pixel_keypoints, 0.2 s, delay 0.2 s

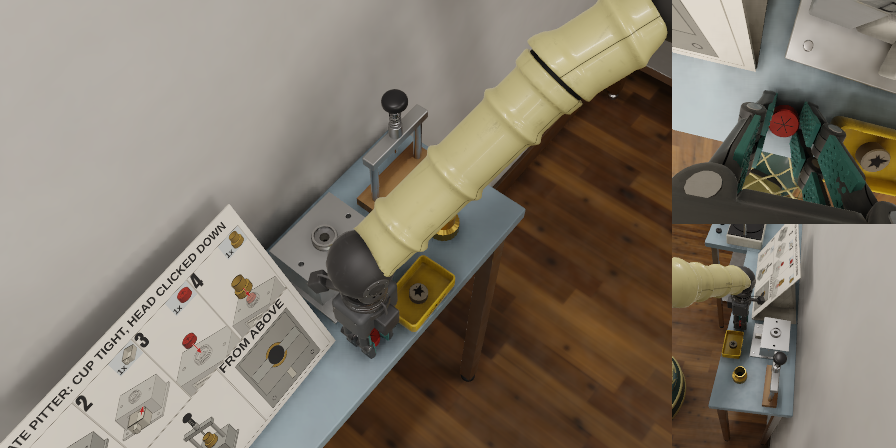R 51 165 1169, 9 50 86, 66 -67 32, 26. Camera 1118, -9 -50 -86

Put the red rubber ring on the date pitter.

R528605489523671491541641489
